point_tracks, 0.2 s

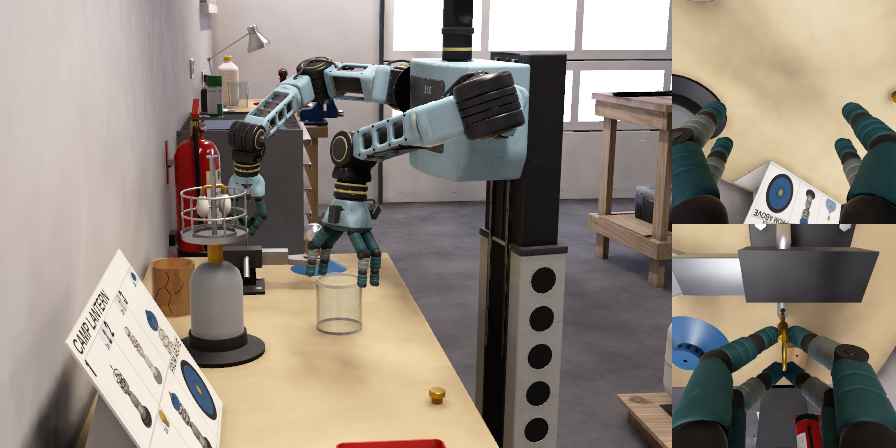R -210 6 2160, -5 92 40, -99 0 -11, 4, tips 18 -11 131, 19 10 132, -19 5 130, -19 -6 130. L 11 89 1643, -10 99 8, 79 13 -60, 99, tips 19 58 131, 19 -57 131, -19 -57 132, -19 57 131. Base. Camera 614, 0 -98 -22
0: (245.8, 177.6, 2.113)
1: (250.6, 225.6, 2.162)
2: (240.1, 225.6, 2.159)
3: (0.018, -0.011, 0.131)
4: (0.019, 0.010, 0.132)
5: (-0.019, 0.005, 0.130)
6: (-0.019, -0.006, 0.130)
10: (348.0, 206.0, 1.633)
11: (368.1, 278.5, 1.608)
12: (315.2, 267.5, 1.679)
13: (0.019, 0.058, 0.131)
14: (0.019, -0.057, 0.131)
15: (-0.019, -0.057, 0.132)
16: (-0.019, 0.057, 0.131)
base: (0.000, 0.000, 0.000)

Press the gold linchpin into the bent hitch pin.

0: (245.7, 179.5, 2.113)
1: (249.5, 227.4, 2.162)
2: (241.0, 227.4, 2.159)
3: (0.018, -0.003, 0.128)
4: (0.019, -0.002, 0.126)
5: (-0.019, -0.004, 0.126)
6: (-0.019, 0.002, 0.126)
10: (348.0, 206.0, 1.633)
11: (368.1, 278.5, 1.608)
12: (315.2, 267.6, 1.679)
13: (0.019, 0.057, 0.131)
16: (-0.019, 0.058, 0.131)
